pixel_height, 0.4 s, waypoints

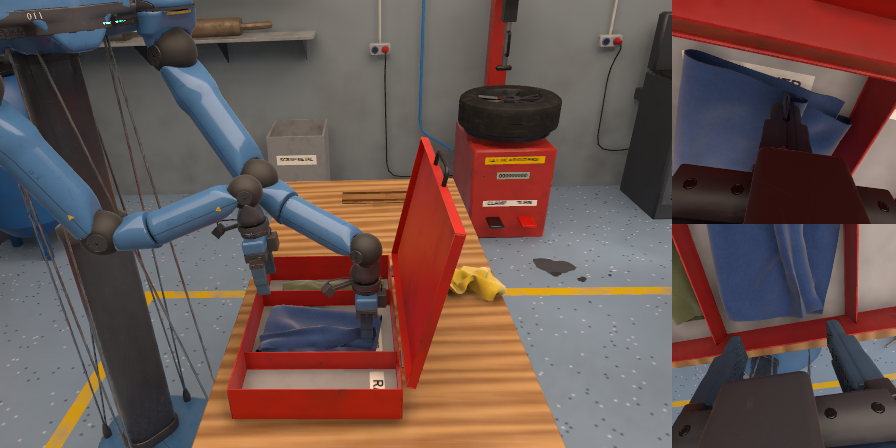R -190 656 1016, 11 99 -1, -3 -1 -100, 80. L 41 789 976, 0 100 0, -3 0 -100, 4. Base. Camera 834, -2 45 89, 100 4 0

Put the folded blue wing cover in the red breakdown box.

R266278178 L365338045500500500499 B500500500
